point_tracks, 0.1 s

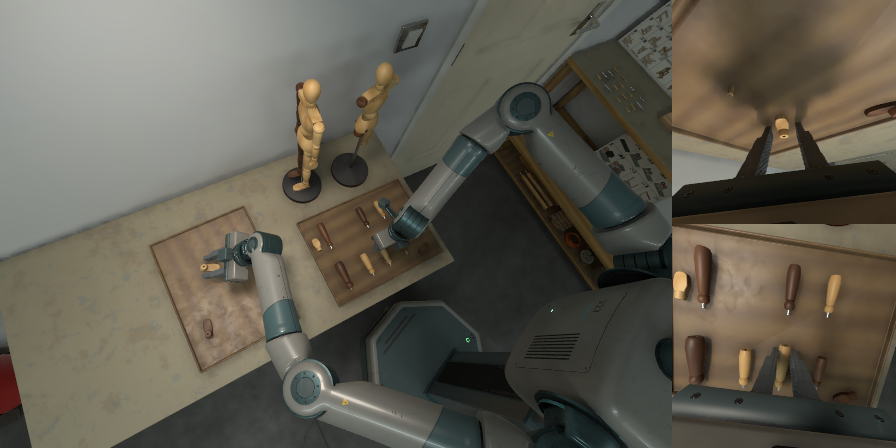R 146 69 1079, -17 30 94, 88 -39 28, 22. L -373 126 978, -76 27 59, 6 94 -34, 42. Base. Camera 1028, 14 -35 -93
0: (392.5, 234.6, 0.966)
1: (374.7, 247.1, 1.073)
2: (385.7, 241.8, 1.085)
10: (231.2, 257.6, 0.907)
11: (206.6, 276.5, 0.967)
12: (208.0, 255.8, 0.988)
base: (0.000, 0.000, 0.000)

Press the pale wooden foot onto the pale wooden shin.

0: (392.5, 234.6, 0.966)
1: (377.6, 245.7, 1.076)
2: (382.8, 243.1, 1.082)
10: (231.1, 257.6, 0.907)
11: (206.9, 269.5, 0.974)
12: (207.4, 262.2, 0.981)
